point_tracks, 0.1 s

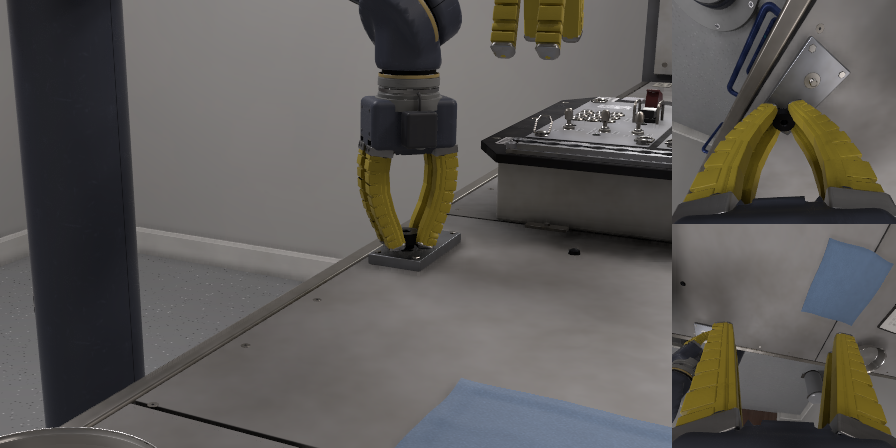R 152 -131 727, 0 96 27, -33 25 -91, 110. L 75 19 1043, 0 97 24, 97 -6 22, 11. Camera 1103, 0 -96 -27
0: (548.2, -123.3, 0.695)
1: (550.4, 40.2, 0.786)
2: (525.8, 56.1, 0.667)
10: (407.0, 128.7, 1.014)
11: (419.0, 239.5, 1.046)
12: (391.1, 241.3, 1.039)

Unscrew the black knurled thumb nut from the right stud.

0: (548.3, -123.3, 0.695)
1: (550.5, 40.2, 0.786)
2: (526.0, 56.0, 0.668)
10: (406.9, 128.6, 1.014)
11: (425.2, 239.1, 1.048)
12: (384.8, 241.7, 1.038)
